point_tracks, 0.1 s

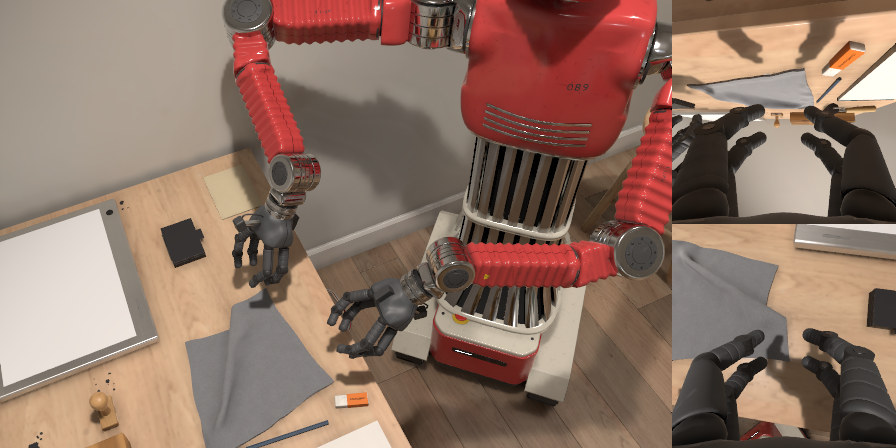R -163 94 1348, -38 79 49, -56 -61 56, 42, tips 18 -29 146, 18 29 147, -18 29 146, -18 -29 147. L 16 204 1231, -76 57 31, 28 72 -63, 43, tips 18 29 147, 18 -29 147, -18 -29 147, -18 29 147. Camera 1793, -4 -65 -76
0: (273.1, 222.4, 1.290)
1: (261.0, 280.2, 1.331)
2: (245.5, 260.0, 1.365)
3: (0.018, -0.029, 0.146)
4: (0.018, 0.029, 0.147)
5: (-0.018, 0.029, 0.146)
6: (-0.018, -0.029, 0.147)
10: (395.8, 300.1, 1.193)
11: (348.9, 350.0, 1.211)
12: (338.9, 321.4, 1.251)
13: (0.018, 0.029, 0.147)
14: (0.018, -0.029, 0.147)
15: (-0.018, -0.029, 0.147)
16: (-0.018, 0.029, 0.147)

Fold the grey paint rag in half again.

0: (273.5, 225.1, 1.294)
1: (261.3, 282.6, 1.335)
2: (245.9, 262.2, 1.370)
3: (0.018, -0.029, 0.147)
5: (-0.018, 0.030, 0.146)
6: (-0.018, -0.029, 0.146)
10: (391.8, 302.9, 1.195)
11: (345.7, 353.3, 1.212)
12: (335.3, 325.3, 1.251)
13: (0.018, 0.028, 0.147)
14: (0.018, -0.028, 0.147)
15: (-0.018, -0.028, 0.147)
16: (-0.018, 0.028, 0.147)
